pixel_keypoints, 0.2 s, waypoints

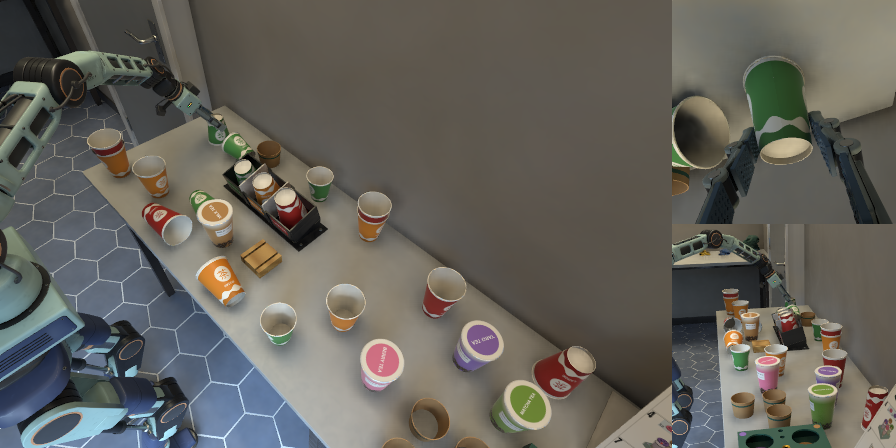R -416 -355 1334, 39 25 89, -63 -63 46, 54. Base. Camera 915, 6 -63 -78

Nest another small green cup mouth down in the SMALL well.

R349303472381342472373325471 B500500500
